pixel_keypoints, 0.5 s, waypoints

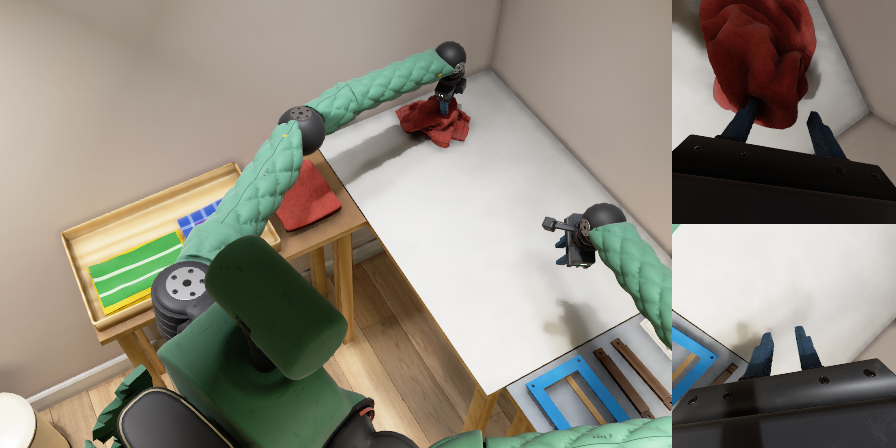R 520 67 1640, -11 32 94, 5 -94 33, 30. L 335 -365 2099, 15 38 91, 44 -85 29, 66. Base. Camera 1620, -4 -57 -82

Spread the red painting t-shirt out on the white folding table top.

R745519500 L612284505617300505606335505 B500500500
